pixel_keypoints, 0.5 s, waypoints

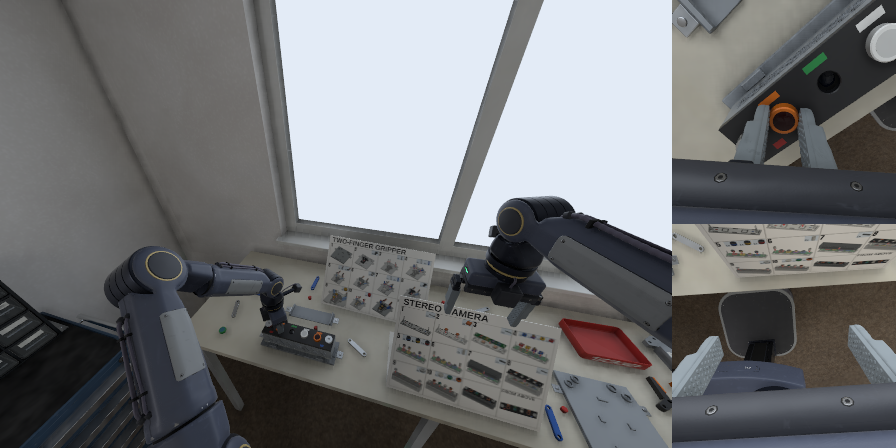R 293 180 455, 0 84 55, 97 13 -20, 110. L -202 362 797, 0 83 55, 50 48 -72, 24. Base. Camera 829, 0 -83 -55

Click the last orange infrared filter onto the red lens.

R666567498 L437618499445660494440641504
